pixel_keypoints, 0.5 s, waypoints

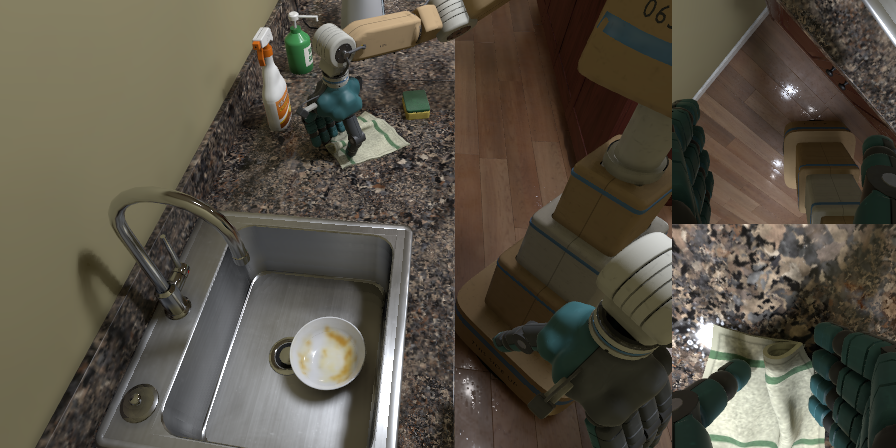R 7 -222 1159, 4 60 80, -64 -59 48, 62, tips 0 -48 180, 43 40 184, 14 40 184, -14 40 184, -43 40 184. L 300 224 582, 8 64 77, -58 -60 56, 156, tips 0 97 180, 43 -93 183, 14 -93 183, -14 -93 183, -43 -93 183. Camera 1650, -8 -64 -77

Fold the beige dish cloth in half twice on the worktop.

R502319499518391490491361505t500481499i500514500m500514500r500514500l500514500 L759696499672677499788839500
